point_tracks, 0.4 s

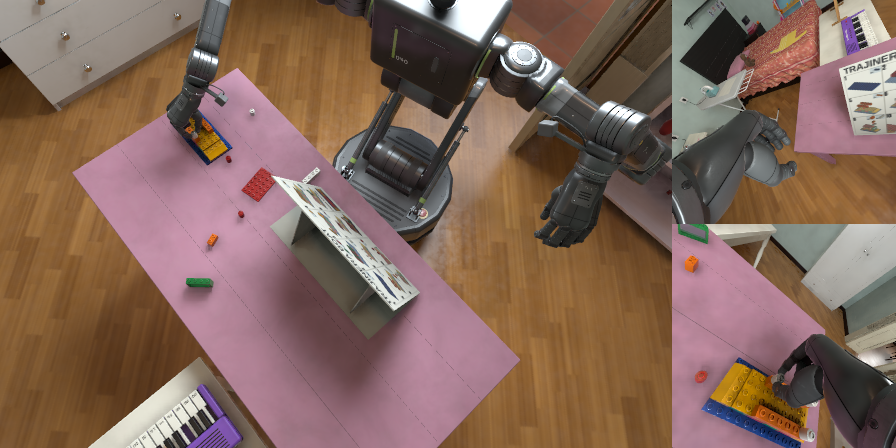R -420 -267 1325, -3 37 93, -75 61 -26, 5, tips 15 31 124, 16 57 126, 7 44 65, -10 41 58, -21 41 53. L 406 1 886, -3 36 93, 32 -88 35, 26, tips 15 -26 124, 21 -67 126, 4 -67 125, -12 -68 122, -28 -70 109. Base. Camera 1223, 3 -37 -93
0: (179.3, 106.9, 1.214)
1: (194.8, 129.4, 1.329)
2: (187.8, 134.1, 1.322)
3: (0.015, 0.031, 0.124)
4: (0.016, 0.057, 0.126)
5: (0.007, 0.044, 0.065)
6: (-0.010, 0.041, 0.058)
7: (-0.021, 0.041, 0.053)
10: (575.1, 198.1, 0.774)
11: (544.8, 213.3, 0.894)
12: (541.1, 233.9, 0.878)
13: (0.015, -0.026, 0.124)
14: (0.021, -0.067, 0.126)
15: (0.004, -0.067, 0.125)
16: (-0.012, -0.068, 0.122)
17: (-0.028, -0.070, 0.109)
base: (0.000, 0.000, 0.000)

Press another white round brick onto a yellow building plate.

0: (179.3, 106.1, 1.214)
1: (194.1, 129.1, 1.329)
2: (188.4, 132.9, 1.323)
3: (0.016, 0.038, 0.122)
4: (0.017, 0.051, 0.123)
5: (0.007, 0.044, 0.066)
6: (-0.010, 0.042, 0.058)
7: (-0.021, 0.040, 0.053)
10: (575.0, 198.1, 0.774)
11: (544.7, 213.3, 0.894)
12: (541.0, 233.9, 0.878)
16: (-0.012, -0.069, 0.122)
